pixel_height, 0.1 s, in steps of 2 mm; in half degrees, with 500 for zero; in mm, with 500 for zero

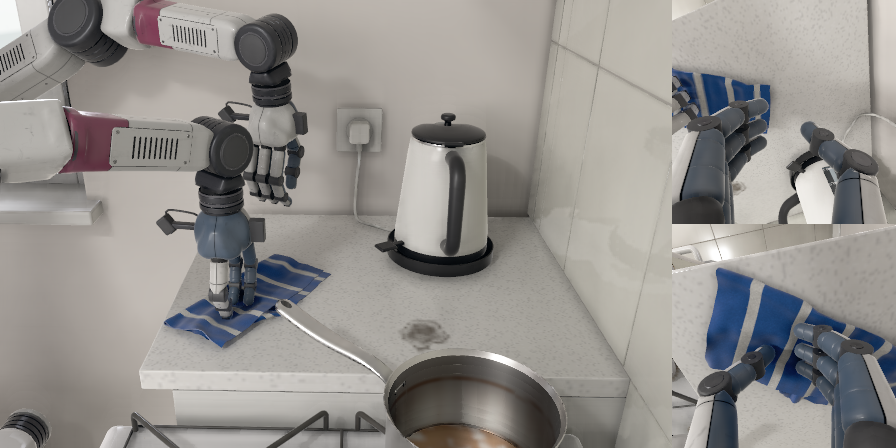R -153 487 798, 0 100 -1, 11 1 99, 20, tips 0 -19 145, 23 19 146, 0 19 146, -23 20 146. L -86 376 969, 6 99 11, 44 -12 89, 35, tips 0 27 145, 23 -25 147, 0 -26 146, -23 -25 147. Camera 1416, 0 41 91, 100 0 0

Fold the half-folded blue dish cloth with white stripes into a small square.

R226314464500500500503t500497501i500500500m500500501r500500500 L282186520500500500501t500500500i500500500m500500500r500500500
